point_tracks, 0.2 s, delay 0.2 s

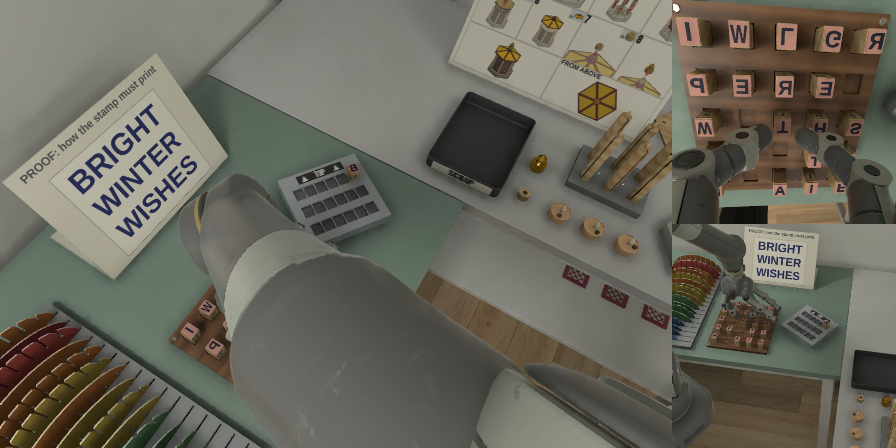R -98 124 719, -1 43 90, 52 -77 37, 21, tips 0 -23 176, 30 124 157, 0 21 178, -30 124 157. Camera 749, 5 -49 -87
0: (257.0, 280.5, 0.610)
1: (260.2, 318.9, 0.711)
2: (276.1, 295.7, 0.726)
3: (0.000, -0.023, 0.176)
4: (0.030, 0.124, 0.157)
5: (0.000, 0.021, 0.178)
6: (-0.030, 0.124, 0.157)

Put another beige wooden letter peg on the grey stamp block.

0: (257.9, 280.4, 0.612)
1: (260.8, 318.9, 0.712)
2: (276.8, 295.5, 0.728)
3: (0.000, -0.024, 0.176)
